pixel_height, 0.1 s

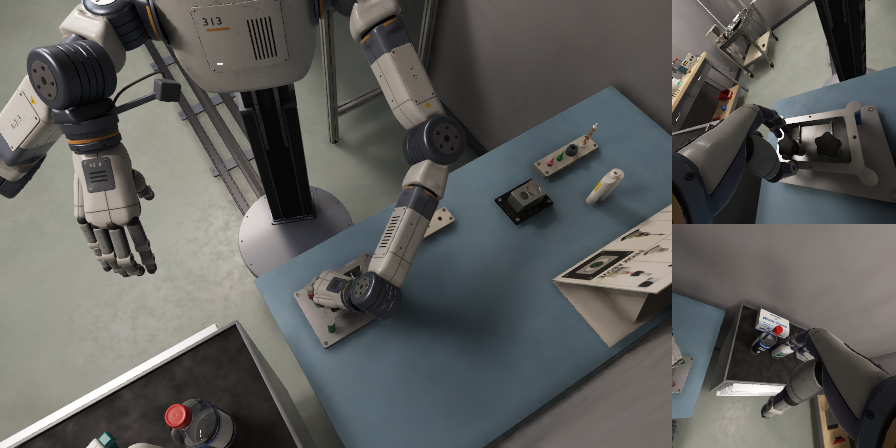R -288 606 322, 0 100 0, 15 0 -99, 96, tips 15 -12 123, 21 106 124, 4 106 125, -13 107 122, -28 104 102. L -35 1049 377, 1 100 0, 84 -1 -54, 45, tips 15 -17 124, 24 -76 125, 6 -76 125, -10 -41 66, -21 -39 60. Base. Camera 1156, -3 88 47, 100 4 0

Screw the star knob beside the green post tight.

R146228551 L337296108500452501500t500500500i500500500m500500500r500500500l500500500 B500500500
